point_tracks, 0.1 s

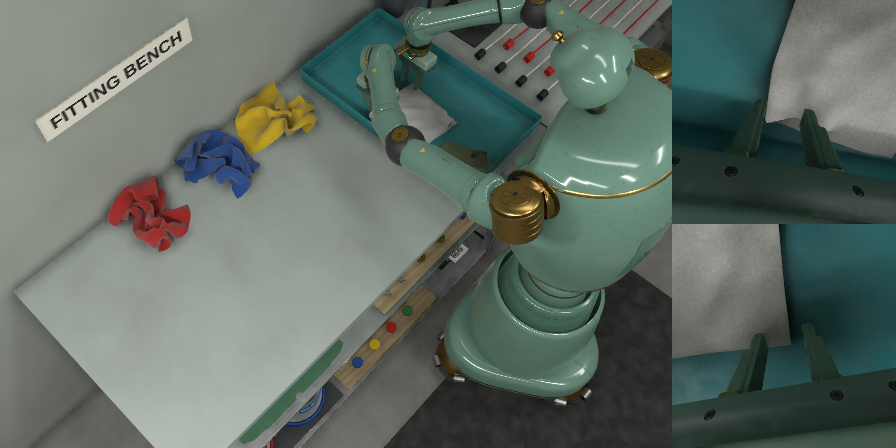R 210 -403 1992, -5 53 85, -72 -60 34, 36. L 113 -312 1942, 4 45 89, 72 60 -34, 36. Base. Camera 2330, 1 -49 -87
0: (415.9, 48.5, 1.891)
1: (417.3, 85.3, 1.983)
2: (402.2, 74.7, 2.002)
10: (376.7, 81.8, 1.835)
11: (383.9, 114.9, 1.932)
12: (368.8, 103.8, 1.951)
base: (0.000, 0.000, 0.000)

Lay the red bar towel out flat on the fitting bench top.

0: (417.3, 44.9, 1.878)
1: (418.4, 82.2, 1.970)
2: (403.2, 71.6, 1.989)
10: (377.3, 78.5, 1.822)
11: (384.4, 111.8, 1.920)
12: (369.2, 100.7, 1.938)
